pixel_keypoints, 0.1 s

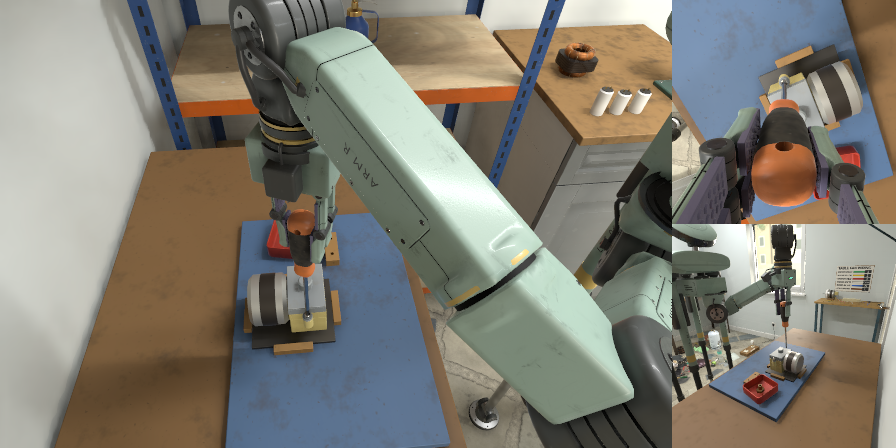R -39 14 511, 0 69 73, -95 -23 21, 31. Camera 632, 0 -69 -73

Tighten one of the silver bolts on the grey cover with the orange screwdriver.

R461399500479533491458505510
